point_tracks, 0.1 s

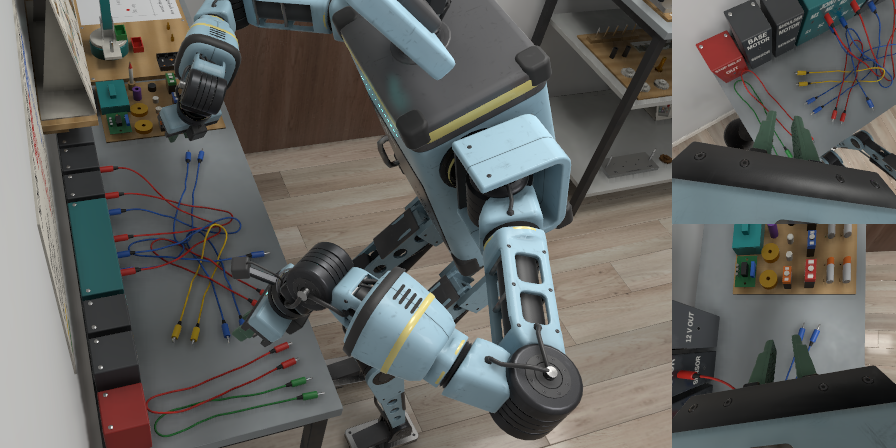R -326 -188 1519, -40 26 88, 82 -33 47, 23. L -137 155 1115, -56 42 72, 39 -63 67, 23. Base. Camera 1110, 13 -68 -72
0: (191.8, 110.0, 1.414)
1: (168.8, 135.8, 1.509)
2: (188.0, 130.1, 1.529)
10: (285.6, 297.7, 1.029)
11: (252.0, 314.5, 1.130)
12: (238.9, 334.8, 1.101)
base: (0.000, 0.000, 0.000)

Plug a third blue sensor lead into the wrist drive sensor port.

0: (188.8, 116.9, 1.443)
1: (174.4, 138.0, 1.550)
2: (195.0, 136.2, 1.562)
10: (285.3, 297.8, 1.030)
11: (251.8, 314.6, 1.130)
12: (238.7, 335.0, 1.101)
